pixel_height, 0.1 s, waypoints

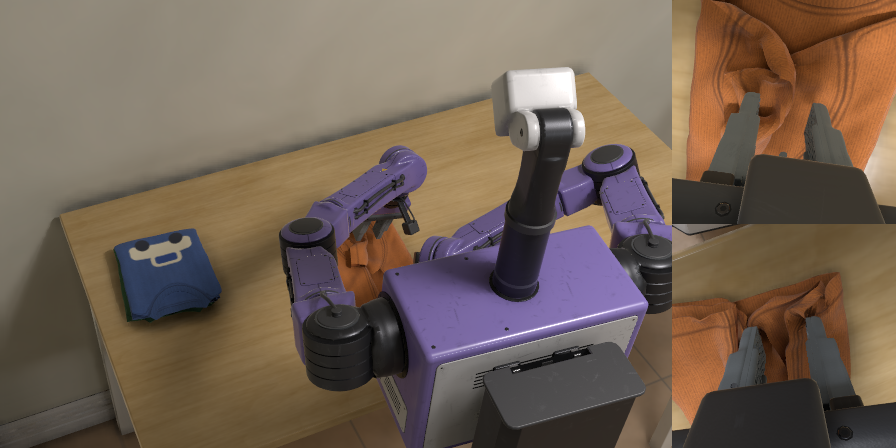R 176 1414 1127, -24 97 -10, -92 -25 -30, 33. L 108 1412 1411, -27 95 13, 91 21 36, 36. Base. Camera 1466, 2 70 71, 100 -3 0

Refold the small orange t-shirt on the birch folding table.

R413332070502507491506 L366226071500500498507 B500500500
